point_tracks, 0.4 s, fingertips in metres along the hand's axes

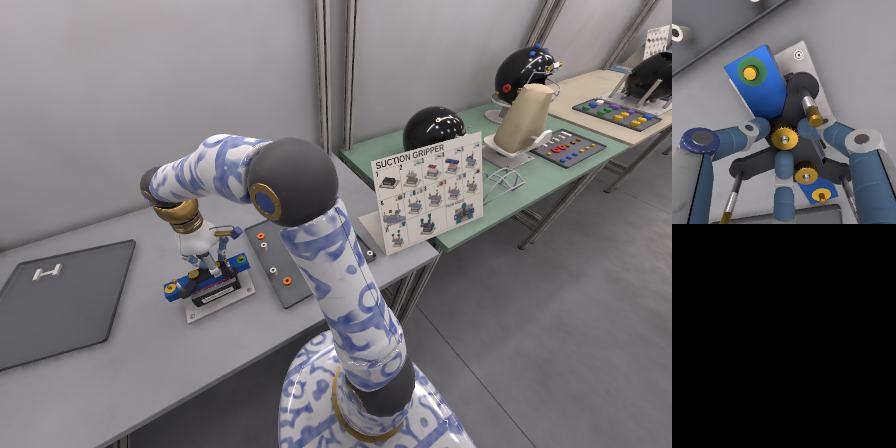R -313 103 641, 0 68 73, -44 66 -62, 30, tips 0 -23 146, 20 11 146, -20 11 146. Base. Head -30 47. Camera 657, 0 -68 -73
0: (193.9, 232.5, 0.553)
1: (220.1, 256.0, 0.656)
2: (205.8, 270.6, 0.626)
3 thumb: (0.000, -0.023, 0.146)
4 index: (0.020, 0.011, 0.146)
5 middle: (-0.020, 0.011, 0.146)
base: (0.000, 0.000, 0.000)
head: (-0.524, 0.819)

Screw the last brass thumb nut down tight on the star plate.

0: (193.8, 232.4, 0.553)
1: (218.4, 257.6, 0.652)
2: (207.4, 268.8, 0.629)
3 thumb: (0.000, -0.015, 0.147)
4 index: (0.016, 0.009, 0.146)
5 middle: (-0.014, 0.009, 0.146)
